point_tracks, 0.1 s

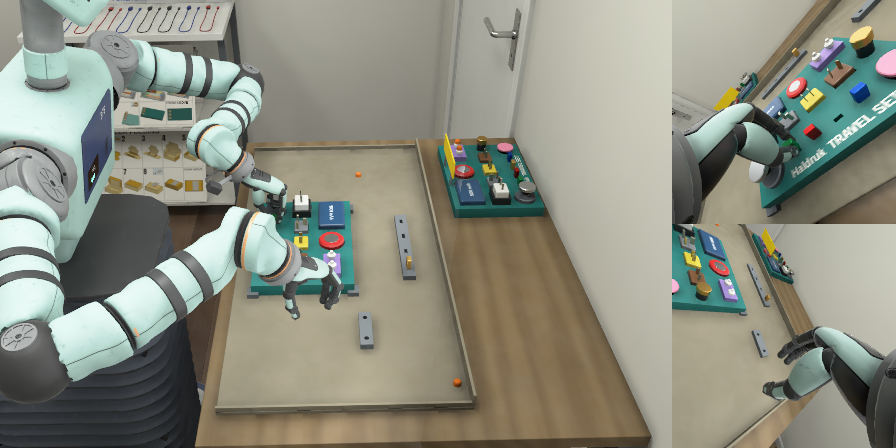R -39 124 1056, 1 81 59, 84 -33 43, 39, tips 12 14 105, 18 65 106, 4 65 105. L -125 -13 1405, 7 81 59, -99 10 -2, 0, tips 14 -31 104, 17 -46 106, 6 -38 53. Base. Camera 1670, -1 -81 -59
0: (306.5, 242.3, 0.985)
1: (292.8, 312.4, 1.043)
2: (325.9, 297.8, 1.068)
3: (0.012, 0.014, 0.105)
4: (0.018, 0.065, 0.106)
5: (0.004, 0.065, 0.105)
10: (265.6, 165.9, 1.334)
11: (268.1, 217.3, 1.404)
12: (278.0, 216.3, 1.405)
13: (0.014, -0.031, 0.104)
14: (0.017, -0.046, 0.106)
15: (0.006, -0.038, 0.053)
base: (0.000, 0.000, 0.000)

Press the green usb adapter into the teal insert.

0: (306.5, 242.2, 0.985)
1: (292.7, 312.3, 1.043)
2: (325.9, 297.8, 1.068)
5: (0.004, 0.064, 0.105)
10: (265.8, 168.0, 1.337)
11: (268.3, 219.2, 1.407)
12: (278.1, 218.2, 1.408)
13: (0.016, -0.044, 0.099)
14: (0.016, -0.031, 0.099)
